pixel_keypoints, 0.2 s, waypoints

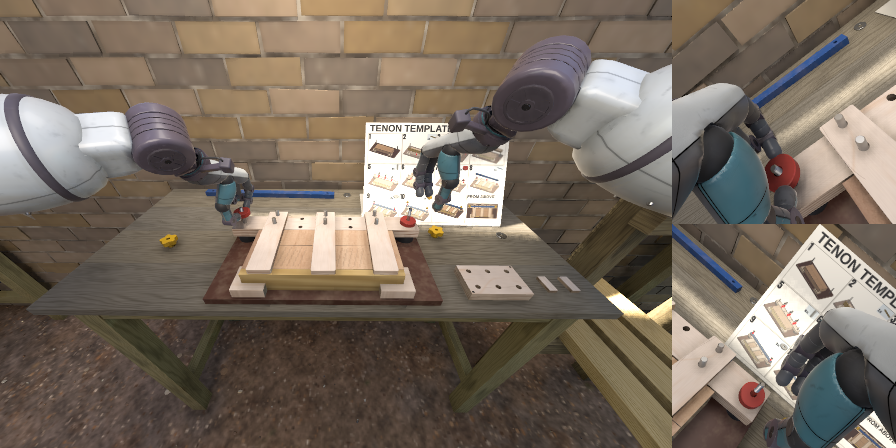R 214 -63 506, 0 80 60, -19 -59 79, 40, tips 21 28 153, 30 88 154, 6 88 155. L -245 -24 582, 0 80 60, -11 60 -80, 19, tips 24 -30 133, 25 -85 135, 9 -55 81. Camera 423, 0 -80 -60

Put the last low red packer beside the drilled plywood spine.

R609376501601468496586447506t500500500i500500501m500500500 L393426510403495515409485504t500499499i500504499m500501500
